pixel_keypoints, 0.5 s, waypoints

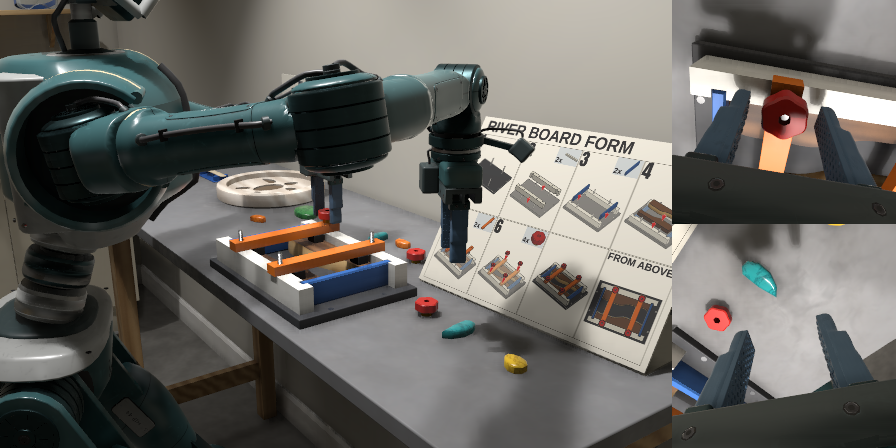R 157 30 968, 2 96 29, 4 29 -96, 50. L -16 -21 1320, 3 95 31, 49 25 -83, 52. Base. Camera 456, -2 -96 -29

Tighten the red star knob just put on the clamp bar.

R618400500 L489385500508485512473479489 B500500500
